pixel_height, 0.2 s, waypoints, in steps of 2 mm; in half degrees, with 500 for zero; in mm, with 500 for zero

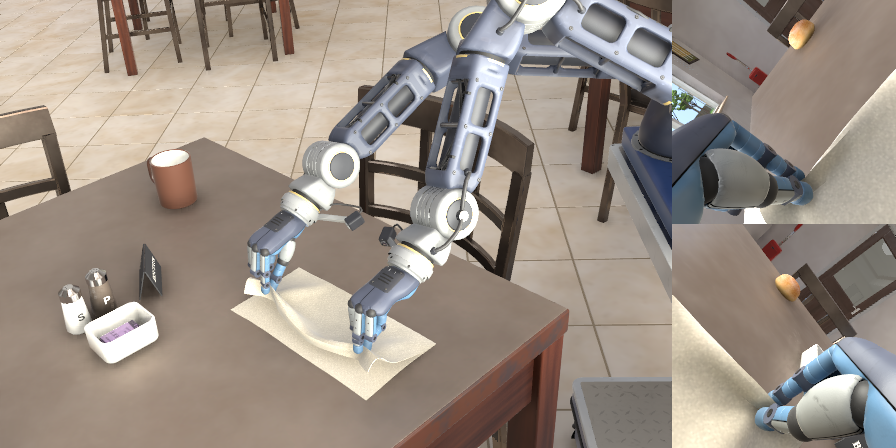R -160 701 990, -23 95 -21, -70 -31 -64, 0, tips 12 33 105, 14 44 106, 5 38 54, -9 36 48. L -17 700 836, -22 95 -21, 70 31 64, 0, tips 12 -34 106, 14 -45 106, 5 -37 54, -8 -36 48. Camera 1501, -4 52 86, 100 8 0

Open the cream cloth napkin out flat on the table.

R249295401488499514500t501511496i501490496m500500500r500500500 L343356400489500513501t501487496i502511496m500500500r500500500
